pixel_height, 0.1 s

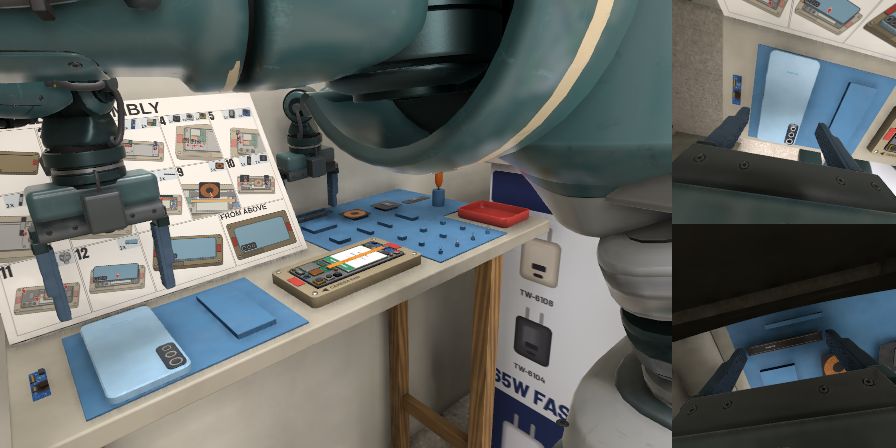R -71 244 860, -3 99 10, 79 -4 61, 110. L -244 197 414, 0 100 0, 80 0 61, 92. Base. Camera 271, -2 31 95, 100 6 0

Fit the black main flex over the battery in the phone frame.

R308208024
